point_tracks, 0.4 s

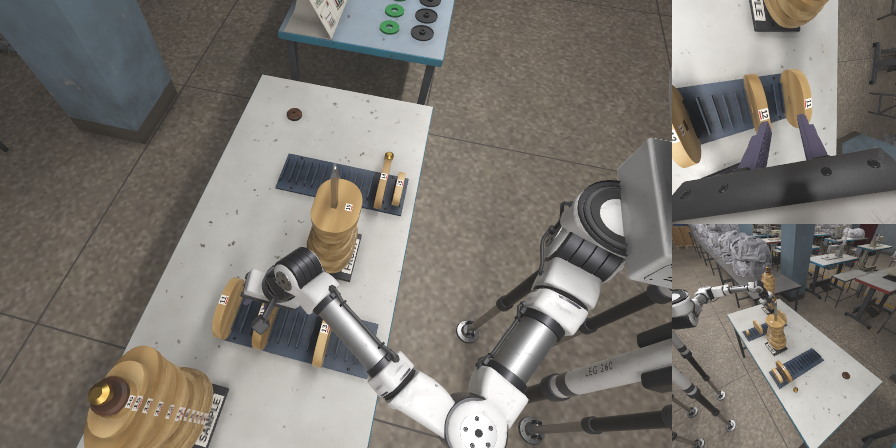R -169 168 866, -47 39 79, -88 -33 -35, 35. Base. Camera 1057, 1 -48 -88
0: (276.3, 286.0, 0.771)
1: (268.7, 304.3, 0.876)
2: (244.4, 297.4, 0.856)
base: (0.000, 0.000, 0.000)

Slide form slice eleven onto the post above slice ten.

0: (232.1, 277.2, 0.785)
1: (245.2, 298.4, 0.892)
2: (220.6, 291.8, 0.887)
